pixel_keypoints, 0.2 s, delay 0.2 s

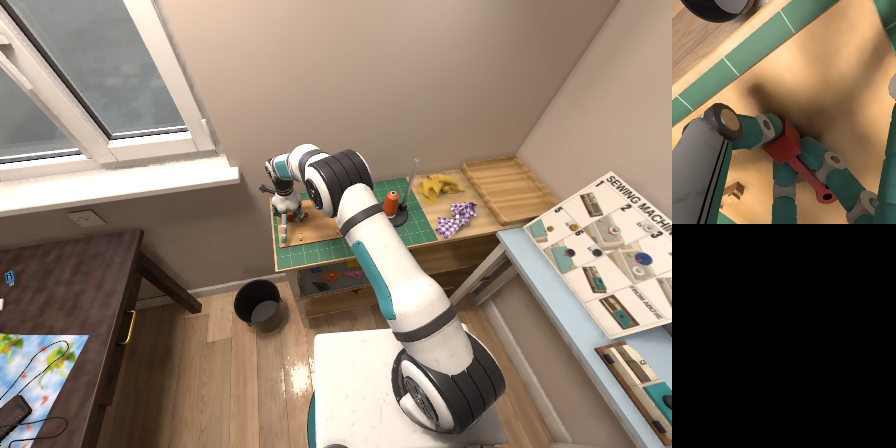R -174 -26 1026, 0 59 81, 98 -16 12, 18, tips 0 -16 146, 106 -35 135, 10 14 146, -10 15 146, -106 -35 135. Camera 838, 0 -60 -80

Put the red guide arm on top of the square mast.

R457436452458473456464469458t500518489i494502505m491486491r509486491l506502505
